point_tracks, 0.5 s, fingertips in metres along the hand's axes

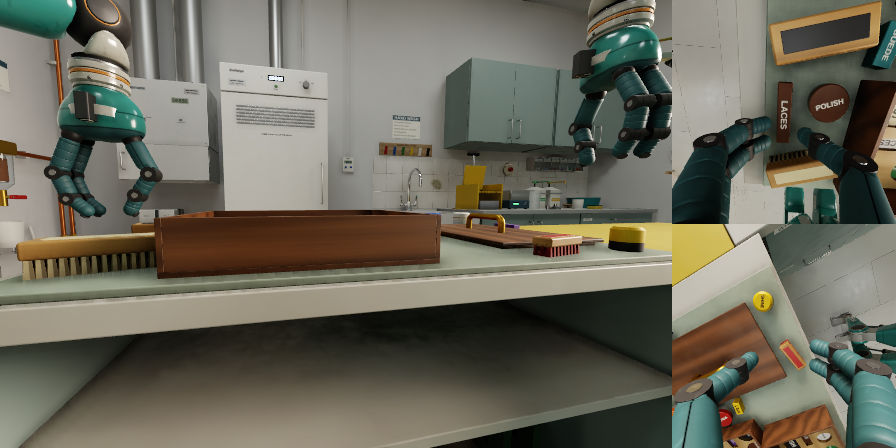R 373 -100 352, 0 100 8, -19 8 -98, 56, tips 0 -37 145, 12 36 146, -12 36 146. L -305 -26 349, 0 100 9, 97 -2 23, 28, tips 0 23 145, 12 -22 146, -12 -22 146. Base. Camera 942, 0 -100 -9
0: (614.8, 57.9, 0.342)
1: (585.7, 154.7, 0.390)
2: (632.6, 143.8, 0.315)
3 thumb: (0.000, -0.037, 0.145)
4 index: (0.012, 0.036, 0.146)
5 middle: (-0.012, 0.036, 0.146)
10: (103.0, 112.7, 0.338)
11: (130.8, 204.0, 0.354)
12: (89.6, 204.3, 0.343)
13 thumb: (0.000, 0.023, 0.145)
14 index: (0.012, -0.022, 0.146)
15 middle: (-0.012, -0.022, 0.146)
base: (0.000, 0.000, 0.000)

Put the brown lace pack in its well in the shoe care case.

0: (634.2, 83.3, 0.363)
1: (595.5, 172.2, 0.411)
2: (662.0, 166.1, 0.336)
10: (103.1, 112.5, 0.338)
11: (133.5, 203.8, 0.355)
12: (87.0, 204.1, 0.343)
13 thumb: (0.000, 0.026, 0.146)
14 index: (0.012, -0.025, 0.147)
15 middle: (-0.012, -0.025, 0.147)
